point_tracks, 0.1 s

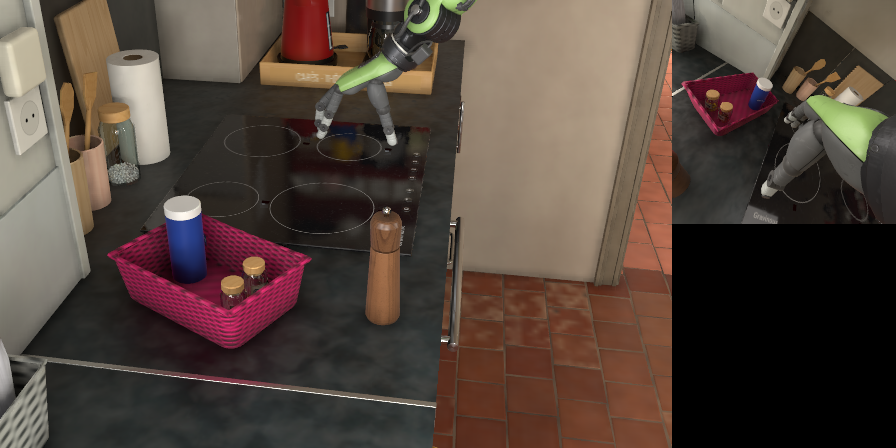R 34 -147 1264, -4 89 46, -97 -13 18, 96, tips 15 -12 123, 21 106 124, 4 106 125, -13 107 122. Camera 764, 0 -86 -51
0: (359.3, 60.9, 1.209)
1: (390.7, 137.2, 1.254)
2: (321.1, 129.2, 1.275)
3: (0.015, -0.012, 0.123)
4: (0.021, 0.106, 0.124)
5: (0.004, 0.106, 0.125)
6: (-0.013, 0.107, 0.122)

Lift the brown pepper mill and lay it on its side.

0: (368.5, 59.7, 1.222)
1: (397.8, 137.0, 1.261)
2: (329.2, 127.6, 1.285)
